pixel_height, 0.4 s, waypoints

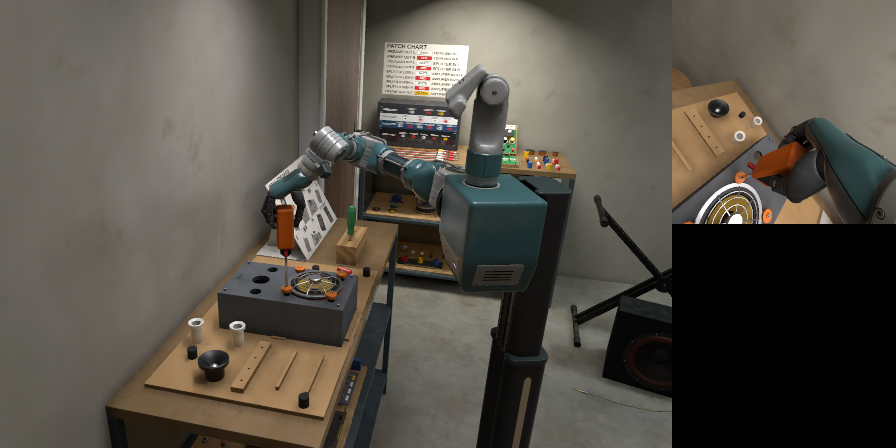R -115 506 1260, -2 100 7, -99 -1 -12, 36, tips 15 20 124, 21 71 125, 4 72 126, -12 71 121, -28 69 109. Base. Camera 836, 1 37 93, 100 -2 0

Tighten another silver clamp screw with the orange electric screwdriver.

R284224324500500500485t502534489i500483495m500492497r501492498l500500500 B500500500
